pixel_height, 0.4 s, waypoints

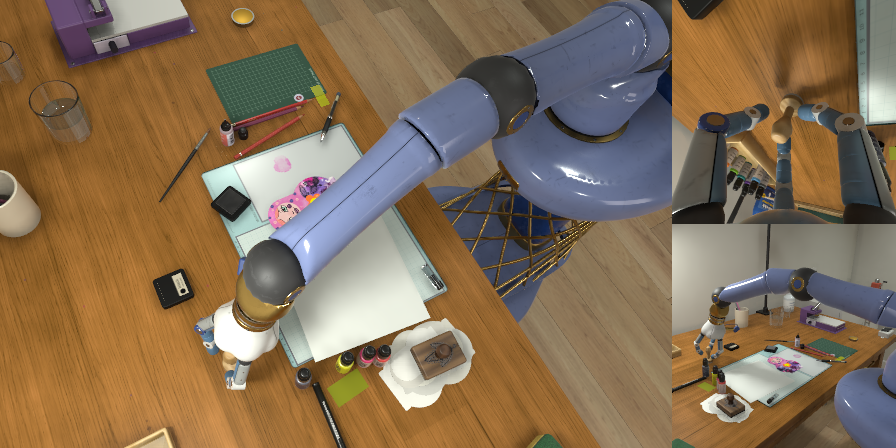R -79 786 165, -26 95 -19, 89 16 -42, 38, tips 0 -28 146, 23 13 146, -23 13 146. Camera 831, 9 89 45, 99 -10 0

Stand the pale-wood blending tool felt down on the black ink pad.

R230356045500500500490t500506500i496497501m505497501
